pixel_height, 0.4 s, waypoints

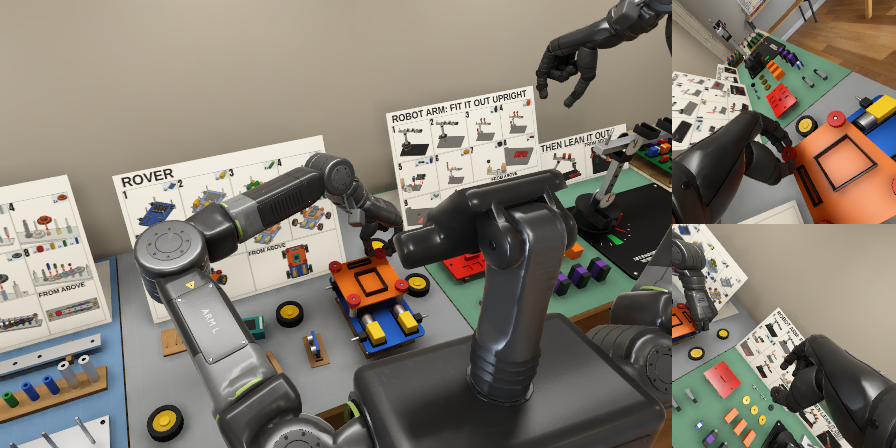R 387 349 768, 0 100 0, -67 0 74, 17, tips 15 24 124, 15 69 126, 6 44 74, -10 40 66, -21 40 59. L 93 654 699, 0 100 -1, -96 0 -28, 18, tips 14 -30 124, 23 -63 125, 6 -61 125, -10 -43 56, -22 -42 51. Base. Camera 758, 0 64 77, 100 0 0

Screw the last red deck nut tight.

R556094409500500500501t500500501i500499500m500500500r500500500l500500501 L379249103500573500485t501489497i499505499m500504498r500500500l500500500 B500500500
